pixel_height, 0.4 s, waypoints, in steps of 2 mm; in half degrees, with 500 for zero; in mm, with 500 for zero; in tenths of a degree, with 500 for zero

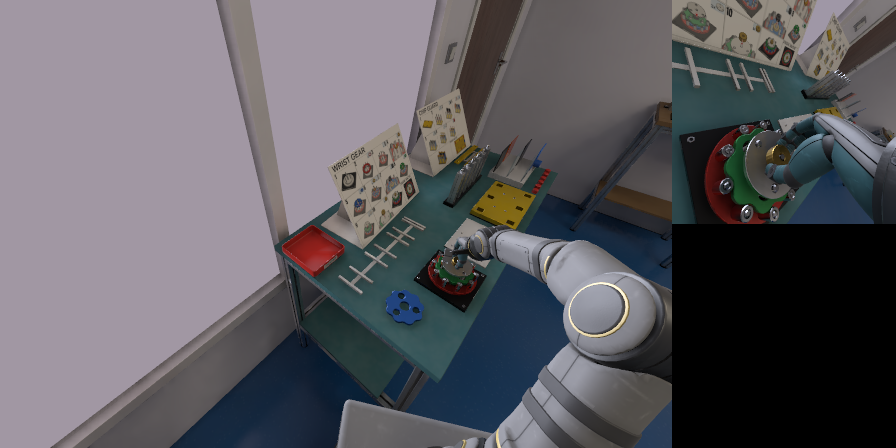R 348 597 483, 0 100 -2, 25 2 97, 25, tips 14 22 104, 18 59 105, 3 60 105. Base. Camera 1483, 0 68 73, 100 0 0

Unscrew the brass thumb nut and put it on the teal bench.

R459260445502380502479t499514497i499488497m501491499 B500500500
